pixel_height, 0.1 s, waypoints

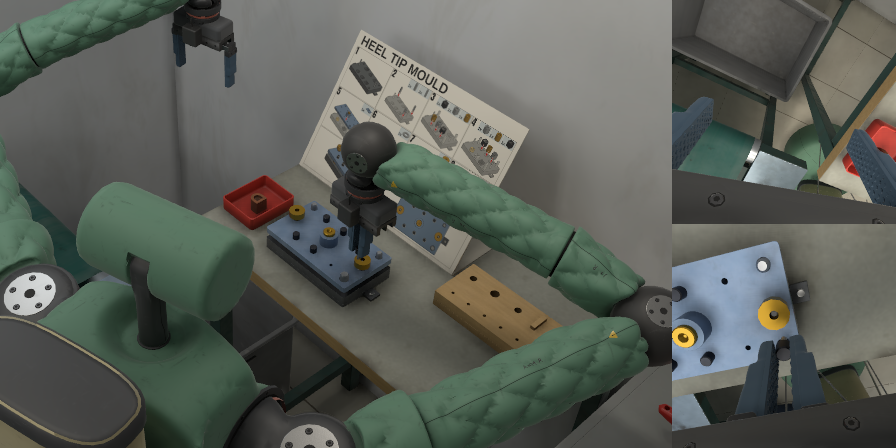R 108 1169 1266, 0 100 0, 69 0 -73, 12. L -193 1100 1683, 0 100 0, 84 0 -54, 110. Camera 1283, 4 66 75, 100 -6 0

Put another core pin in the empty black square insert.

R339241108499500500488 L204069183500501500500
